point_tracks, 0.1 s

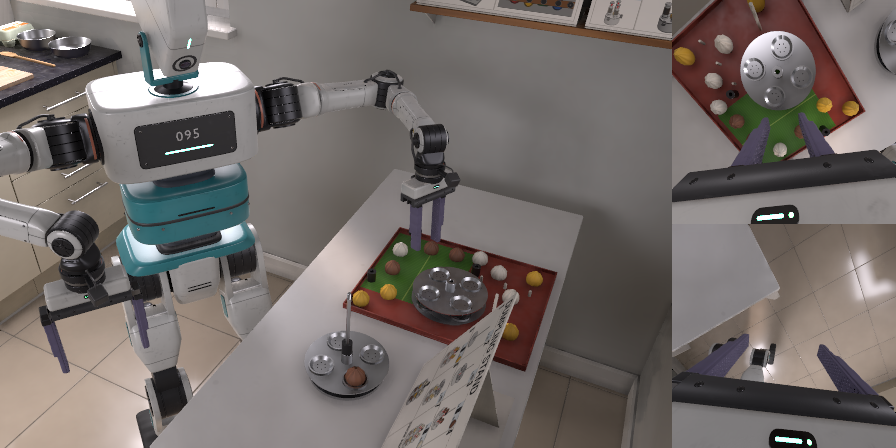R -417 230 1107, -2 83 56, -89 24 -38, 128. L 215 39 1464, 3 87 50, -81 31 -50, 54. Base. Camera 1758, 2 -83 -56
0: (90.6, 300.4, 1.040)
1: (145.8, 337.7, 1.135)
2: (60.9, 363.8, 1.080)
10: (427.2, 194.4, 1.404)
11: (413.4, 244.2, 1.445)
12: (436.0, 234.2, 1.482)
base: (0.000, 0.000, 0.000)

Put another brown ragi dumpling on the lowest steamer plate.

0: (90.6, 300.2, 1.039)
1: (145.8, 337.6, 1.135)
2: (60.8, 363.7, 1.079)
10: (429.5, 186.3, 1.451)
11: (417.9, 235.5, 1.489)
12: (438.7, 225.1, 1.528)
